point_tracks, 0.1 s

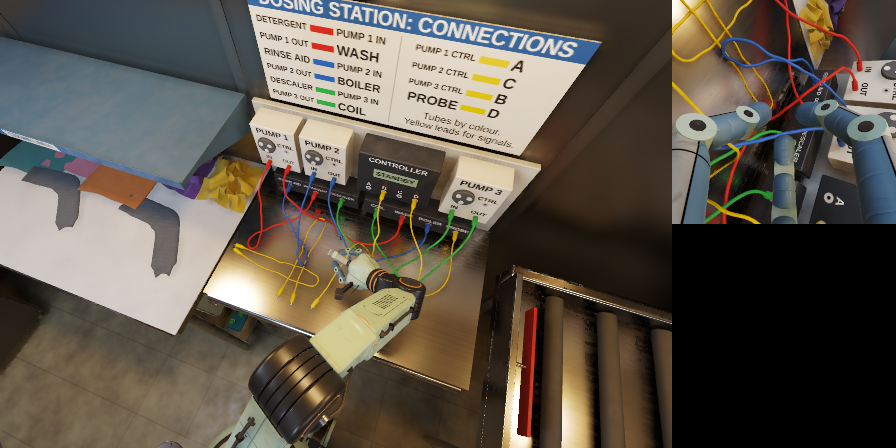R 3 94 889, -61 -28 74, 17 -96 -23, 24, tips 0 -20 147, 17 10 147, -17 10 147. Base. Camera 1909, -2 -48 -88
0: (365.3, 273.4, 0.800)
1: (334.8, 263.6, 0.894)
2: (337.4, 249.1, 0.884)
3: (0.000, -0.020, 0.147)
4: (0.017, 0.010, 0.147)
5: (-0.017, 0.010, 0.147)
base: (0.000, 0.000, 0.000)

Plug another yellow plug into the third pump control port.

0: (362.3, 274.8, 0.806)
1: (330.9, 270.7, 0.897)
2: (331.2, 255.8, 0.888)
4: (0.017, 0.009, 0.147)
